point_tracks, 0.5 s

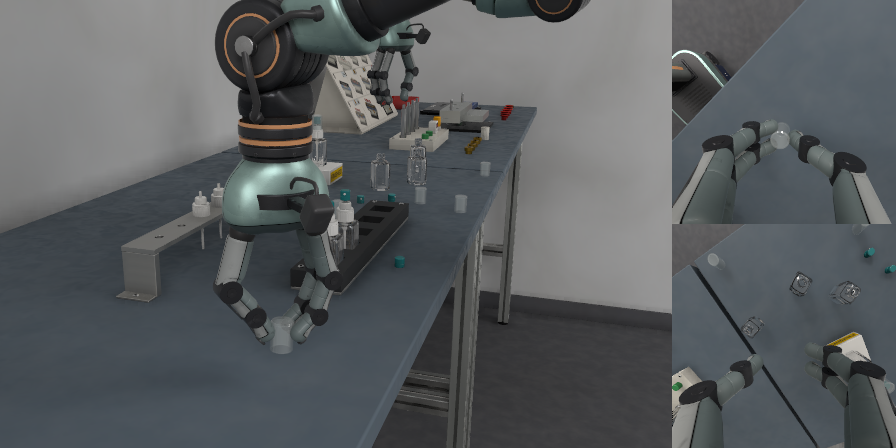R 118 -261 1430, 0 96 28, -70 20 -69, 45, tips 0 -32 145, 12 30 146, -12 30 147. L -50 86 614, -1 96 28, -89 12 -43, 10, tips 0 12 145, 12 -14 146, -12 -14 146. Base. Camera 1164, 0 -96 -28
0: (394.9, 32.3, 1.395)
1: (403.5, 92.6, 1.452)
2: (382.9, 95.1, 1.407)
3: (0.000, -0.032, 0.145)
4: (0.012, 0.030, 0.146)
5: (-0.012, 0.030, 0.147)
10: (275.3, 187.4, 0.580)
11: (261.2, 325.4, 0.608)
12: (293.0, 319.3, 0.620)
13: (0.000, 0.012, 0.145)
14: (0.012, -0.014, 0.146)
15: (-0.012, -0.014, 0.146)
base: (0.000, 0.000, 0.000)

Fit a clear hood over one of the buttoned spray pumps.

0: (395.0, 32.4, 1.396)
1: (403.6, 92.7, 1.452)
2: (382.9, 95.2, 1.408)
10: (305.0, 101.4, 0.695)
11: (296.7, 220.2, 0.724)
12: (314.4, 217.9, 0.733)
13: (0.000, 0.000, 0.139)
14: (0.012, -0.004, 0.142)
15: (-0.012, -0.004, 0.142)
